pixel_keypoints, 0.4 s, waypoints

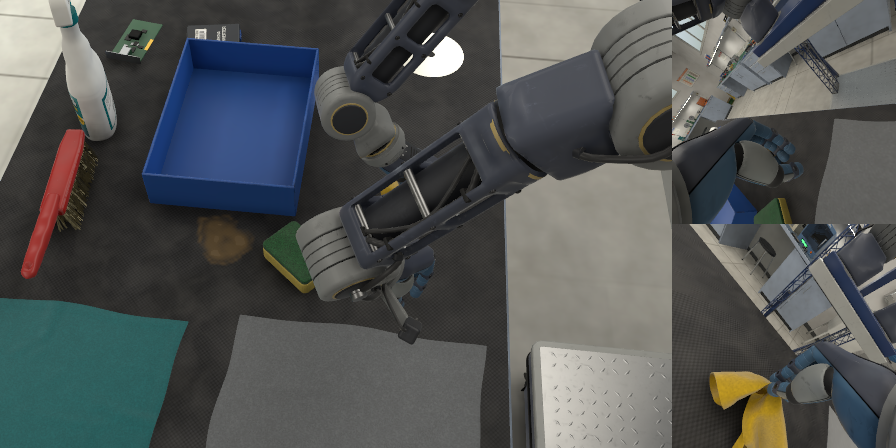R 114 -42 1144, -2 60 80, 99 10 -5, 0, tips 12 33 105, 17 42 105, 4 42 105, -11 38 102. L 84 85 935, -1 60 80, -67 59 -45, 12, tips 13 -27 105, 18 -52 105, 4 -52 105, -11 -52 102. Camera 953, 1 -59 -80

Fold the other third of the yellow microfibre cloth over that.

R594389515t503518493i500490496m500496498r500500500 L577517500561614501575593499t500500500i500501500m500499500r500500500
